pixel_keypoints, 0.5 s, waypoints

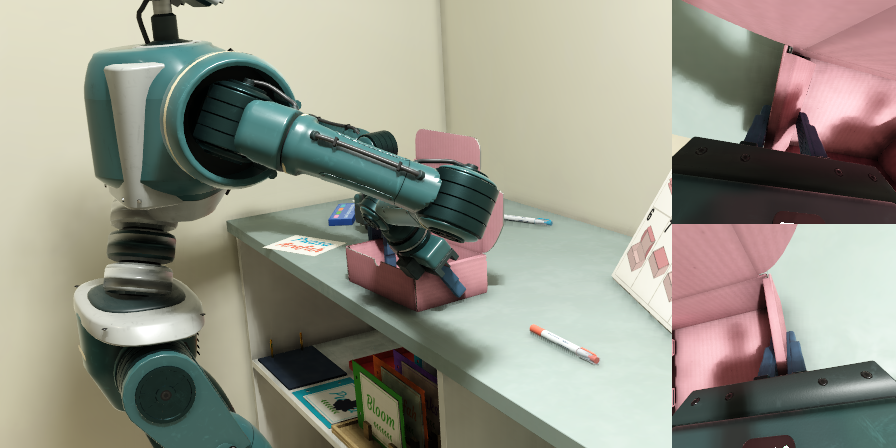R 199 106 1576, 59 65 48, 49 18 -85, 9. L 88 66 1741, 7 97 25, 50 18 -85, 36. Base. Camera 1338, -8 -96 -25

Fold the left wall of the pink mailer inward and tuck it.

R577528500613594498620598503 L541463503552561505539553500 B500500500
